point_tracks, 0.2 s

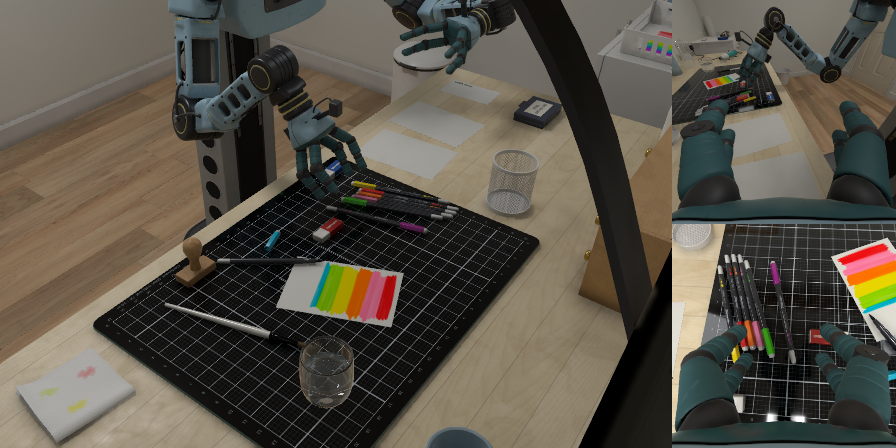R 7 -83 1211, 52 83 21, -55 51 -66, 75, tips 19 -46 131, 19 45 131, -19 45 131, -19 -45 132. L 196 -364 1441, -77 52 -37, -62 -45 65, 112, tips 19 66 131, 19 -66 131, -19 -66 131, -19 66 131. Camera 746, 1 -79 -61
0: (303.2, 118.9, 1.185)
1: (352.9, 164.5, 1.243)
2: (324.0, 189.6, 1.179)
3: (0.019, -0.046, 0.131)
4: (0.019, 0.045, 0.131)
5: (-0.019, 0.045, 0.131)
6: (-0.019, -0.045, 0.132)
10: (466.5, 28.1, 1.485)
11: (405.9, 43.1, 1.483)
12: (449.6, 60.7, 1.398)
13: (0.019, 0.066, 0.131)
14: (0.019, -0.066, 0.131)
15: (-0.019, -0.066, 0.131)
16: (-0.019, 0.066, 0.131)

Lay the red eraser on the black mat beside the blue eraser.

0: (309.9, 128.3, 1.135)
1: (351.7, 178.5, 1.207)
2: (320.9, 204.6, 1.145)
4: (0.019, 0.046, 0.131)
10: (466.6, 28.1, 1.485)
11: (406.1, 43.1, 1.483)
12: (449.7, 60.7, 1.398)
